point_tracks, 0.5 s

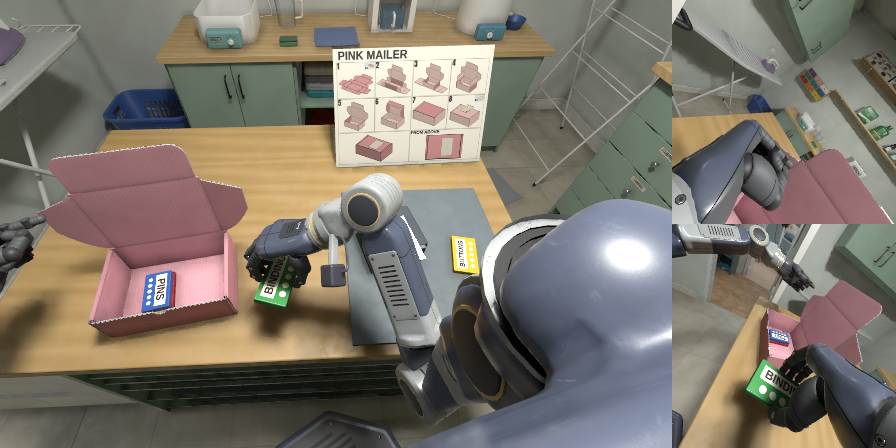R -101 93 548, -18 67 72, -97 -25 -1, 49, tips 15 14 124, 21 78 125, 4 78 125, -12 79 121, -27 75 109. L -474 -3 500, 56 -61 56, 83 36 -43, 0, tips 21 -44 80, 17 -47 124, 6 -44 74, -10 -40 66, -23 -39 60. Base. Head -32 52. Camera 1470, 0 -62 -79
0: (280.5, 231.7, 0.462)
1: (296.3, 281.6, 0.548)
2: (257.6, 271.8, 0.548)
3: (0.015, 0.014, 0.124)
4: (0.021, 0.078, 0.125)
5: (0.004, 0.078, 0.125)
6: (-0.012, 0.079, 0.121)
7: (-0.027, 0.075, 0.109)
10: (-58.4, 274.7, 0.433)
11: (39.2, 223.6, 0.496)
12: (33.9, 219.1, 0.504)
13: (0.021, -0.044, 0.080)
14: (0.017, -0.047, 0.124)
15: (0.006, -0.044, 0.074)
16: (-0.010, -0.040, 0.066)
17: (-0.023, -0.039, 0.060)
base: (0.000, 0.000, 0.000)
head: (-0.560, 0.906)

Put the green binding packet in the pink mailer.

0: (204.2, 220.6, 0.474)
1: (232.9, 263.5, 0.569)
2: (201.3, 263.4, 0.561)
3: (0.016, 0.031, 0.121)
4: (0.021, 0.069, 0.124)
5: (0.004, 0.072, 0.124)
6: (-0.013, 0.078, 0.121)
7: (-0.028, 0.075, 0.109)
10: (-58.5, 274.8, 0.433)
11: (39.1, 223.7, 0.496)
12: (33.8, 219.2, 0.504)
13: (0.021, -0.045, 0.081)
14: (0.017, -0.048, 0.124)
15: (0.006, -0.044, 0.075)
head: (-0.559, 0.906)
